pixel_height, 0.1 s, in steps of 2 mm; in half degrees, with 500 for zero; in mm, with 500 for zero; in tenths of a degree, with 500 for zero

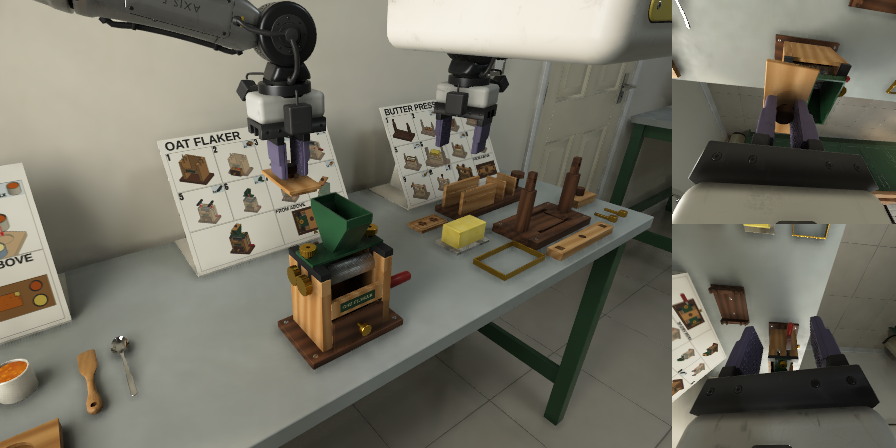R 229 210 745, 0 100 0, 76 0 -65, 60. L -69 193 565, 0 100 0, 86 0 50, 20. Base. Camera 1349, 0 45 89, 100 1 0

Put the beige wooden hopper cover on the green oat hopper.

R459141569500500500500 L315164578500495500494 B500500500
